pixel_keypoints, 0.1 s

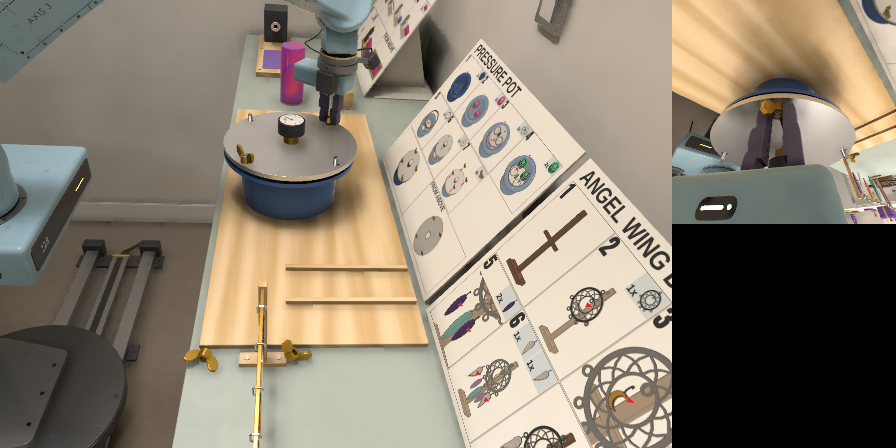R -5 -195 939, -8 79 60, 86 37 -36, 13. Base. Camera 549, 8 -79 -60

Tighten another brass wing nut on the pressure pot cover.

R501241499491336498500342501 B500500500
